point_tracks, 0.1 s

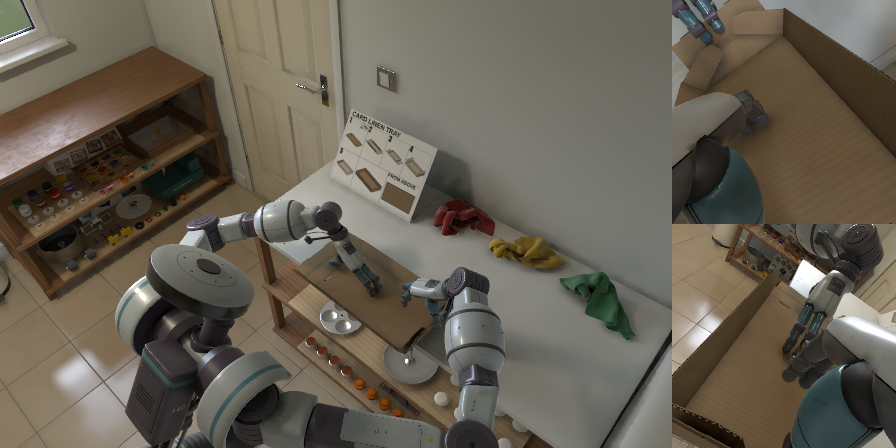R 261 268 1673, 2 68 73, -71 -50 49, 104, tips 22 -3 155, 30 119 156, 6 124 155. L 58 195 1920, 8 71 70, -70 -46 55, 119, tips 21 45 130, 30 -159 130, 6 -160 131. Base. Camera 2293, -6 -71 -71
0: (424.7, 287.4, 1.585)
1: (437.3, 323.1, 1.642)
2: (405.2, 299.3, 1.703)
3: (0.022, -0.003, 0.155)
4: (0.030, 0.119, 0.156)
5: (0.006, 0.124, 0.155)
10: (349.6, 256.1, 1.835)
11: (337.7, 268.9, 1.958)
12: (366.2, 289.5, 1.882)
13: (0.021, 0.045, 0.130)
14: (0.030, -0.159, 0.130)
15: (0.006, -0.160, 0.131)
base: (0.000, 0.000, 0.000)

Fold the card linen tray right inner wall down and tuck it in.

0: (423.4, 284.2, 1.589)
1: (435.5, 319.4, 1.646)
2: (405.4, 297.4, 1.705)
3: (0.022, 0.002, 0.156)
4: (0.030, 0.116, 0.156)
5: (0.006, 0.122, 0.155)
10: (350.6, 259.7, 1.845)
11: (337.6, 271.2, 1.968)
12: (365.5, 293.1, 1.894)
13: (0.022, 0.040, 0.133)
15: (0.009, -0.150, 0.138)
